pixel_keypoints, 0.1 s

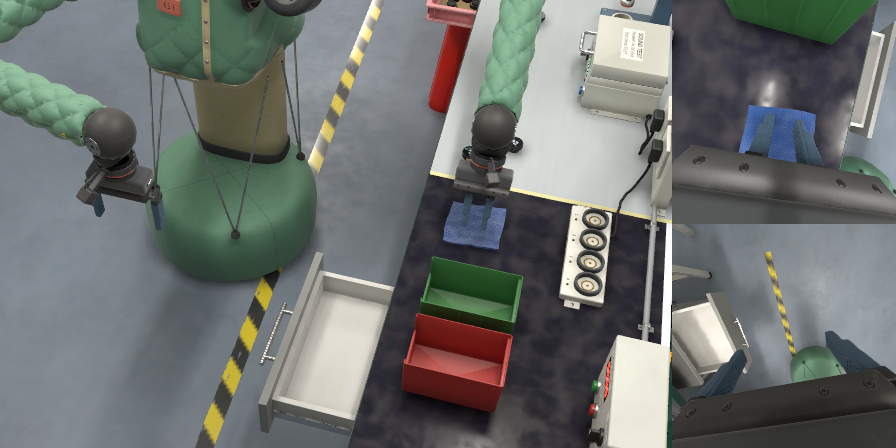R -385 -15 1667, -2 66 75, -96 -21 17, 110. L 285 -5 1836, -11 88 46, -96 -21 17, 28. Camera 2172, 1 -66 -75

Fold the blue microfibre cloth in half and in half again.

R283419500326497500262475500 L648419491625491496648498496
